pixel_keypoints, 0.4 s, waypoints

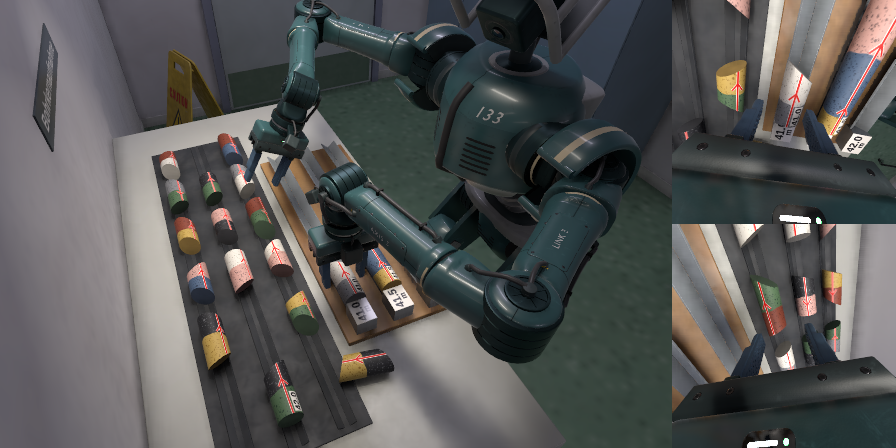R -159 -101 997, -43 77 48, -81 -10 -58, 56. L 13 93 836, 1 71 70, 92 -27 27, 56. Base. Camera 732, -1 -72 -70

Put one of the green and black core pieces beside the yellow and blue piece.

R447358500 L463582346489641365444664361 B500500500
